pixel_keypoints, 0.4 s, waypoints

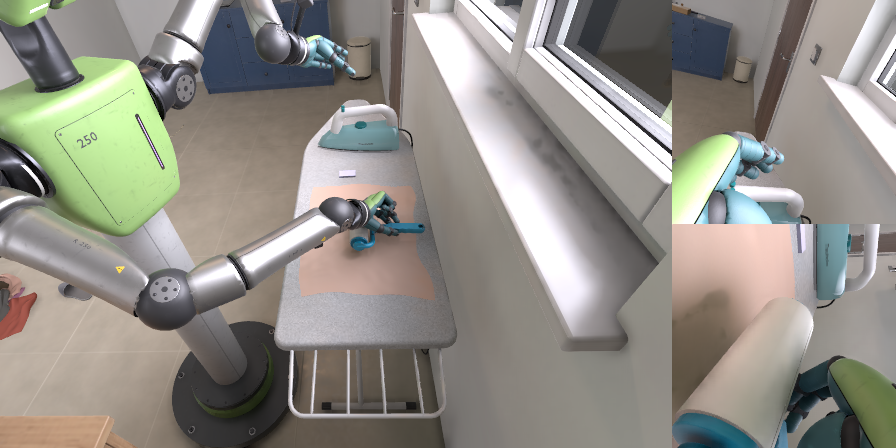R 141 6 877, 78 44 43, -1 -69 72, 21, tips 16 28 124, 24 64 125, 6 63 125, -9 40 58, -21 40 53. L 26 -404 887, 85 26 45, 16 70 -70, 96, tips 15 12 123, 21 -106 124, 4 -106 125, -13 -107 122, -28 -104 102. Camera 1547, -8 -72 -69

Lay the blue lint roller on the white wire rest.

R511479389553518410550506400t503532487i497483494m499484493r499502498l500501499 L467223500
